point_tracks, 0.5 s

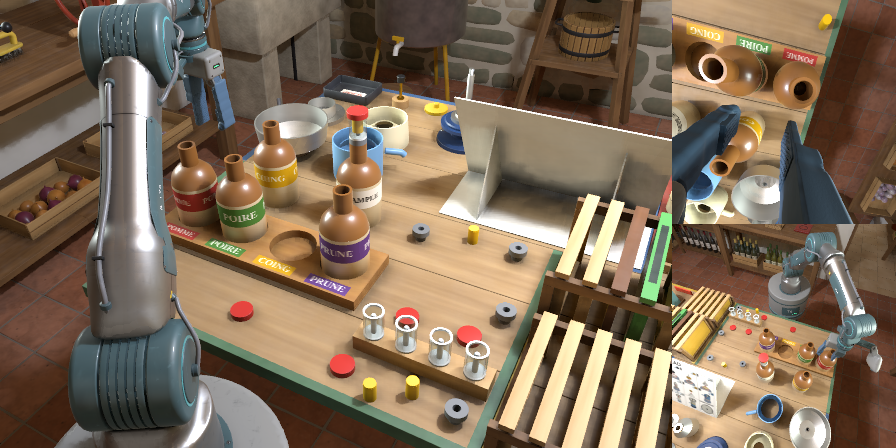R -271 -218 1261, 4 79 61, -84 -31 45, 52. Base. Camera 829, -4 -79 -61
0: (192.7, 61.3, 1.187)
1: (216.2, 121.0, 1.245)
2: (190.4, 112.9, 1.277)
base: (0.000, 0.000, 0.000)

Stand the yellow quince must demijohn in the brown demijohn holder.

0: (245.2, 51.7, 1.227)
1: (265.8, 109.9, 1.284)
2: (239.6, 102.4, 1.316)
